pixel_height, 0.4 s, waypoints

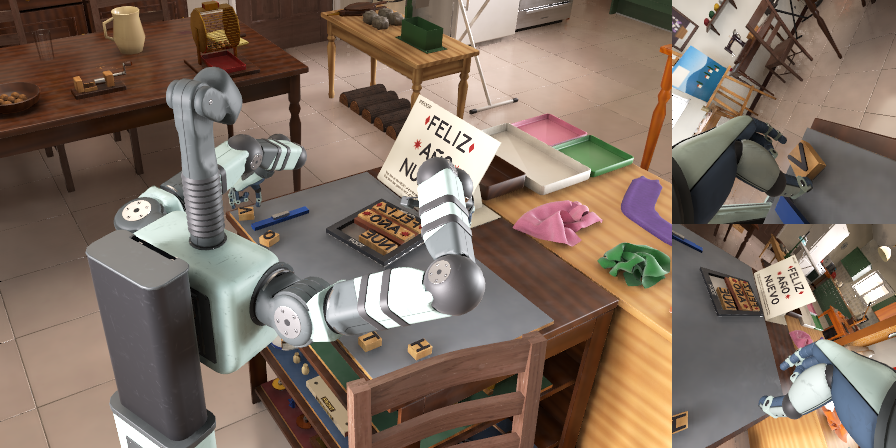R 237 831 1200, 0 100 0, 38 0 93, 28, tips 12 11 104, 12 68 105, 5 37 63, -8 34 56. L -246 1054 1681, 0 100 0, 99 0 16, 36, tips 12 -5 104, 13 -73 105, 5 -36 62, -8 -34 55. Base. Camera 1108, 0 55 83, 100 0 0

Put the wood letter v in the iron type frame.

R450237276500500500499t500500500i500500500m500500500r500500499 L245209035500500500501t500500500i500500500m500500500r500500499 B500500501
